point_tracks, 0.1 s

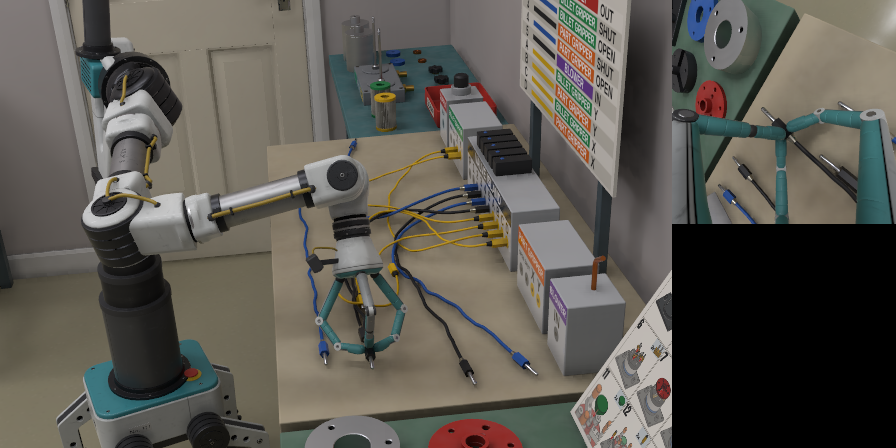R 56 223 1461, 15 98 -10, -9 12 99, 7, tips 0 -4 158, 12 4 166, -12 2 166. Base. Camera 877, -6 -89 -45
0: (359.8, 289.3, 1.474)
1: (372.3, 365.7, 1.448)
2: (370.0, 365.2, 1.475)
3: (0.000, -0.004, 0.158)
4: (0.012, 0.004, 0.166)
5: (-0.012, 0.002, 0.166)
base: (0.000, 0.000, 0.000)

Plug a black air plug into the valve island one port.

0: (358.9, 288.2, 1.474)
1: (371.1, 364.5, 1.452)
2: (369.4, 364.1, 1.472)
3: (0.000, -0.003, 0.158)
4: (0.000, -0.001, 0.159)
5: (0.000, -0.001, 0.158)
